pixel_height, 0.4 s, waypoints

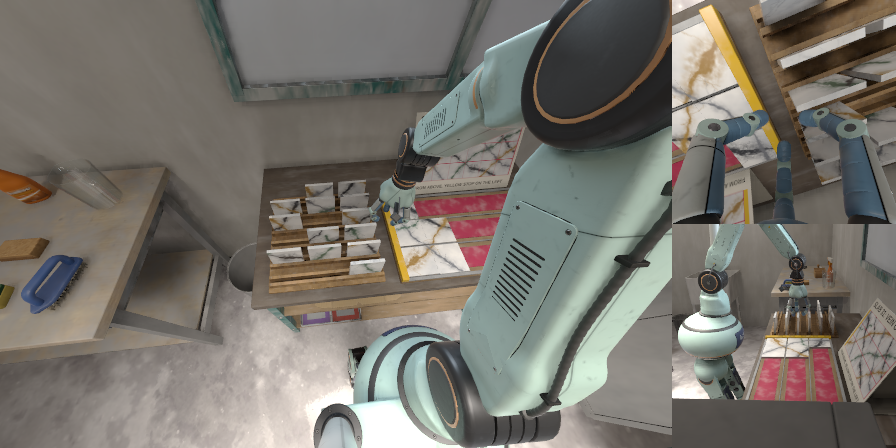R 152 561 388, -10 99 -1, -72 -7 69, 41, tips 0 -29 146, 25 14 146, -24 14 147. Base. Head -6 57. Camera 710, 0 84 54, 100 0 0

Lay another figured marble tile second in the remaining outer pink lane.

R343217157497553493501t500501500i500500500m500500500 B500500500 E501500
